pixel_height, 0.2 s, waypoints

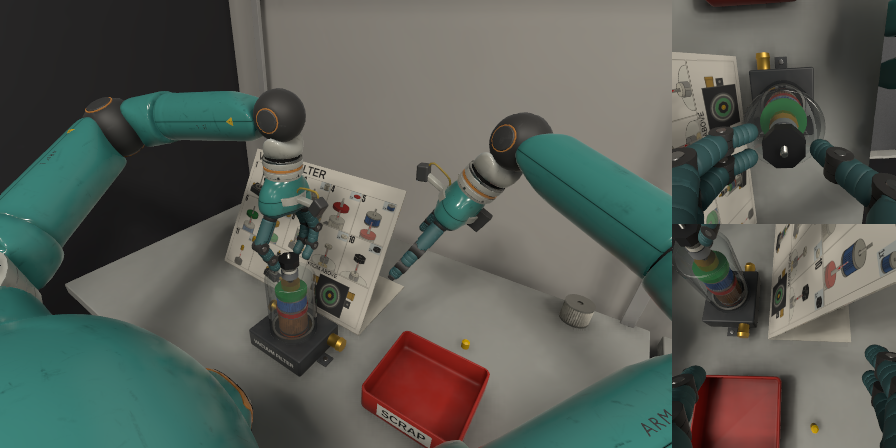R 134 343 518, -42 87 28, 54 -1 84, 126, tips 0 -75 145, 12 74 146, -12 74 146. L -79 358 518, -1 100 -1, -68 -1 -73, 43, tips 0 30 145, 12 -29 147, -12 -29 146. Base. Camera 563, 0 50 87, 100 0 0

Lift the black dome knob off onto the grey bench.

R414248219500500500499t500499500i500499500m500500500 L288255204500556500501t500500500i500500500m500500500 B500500500
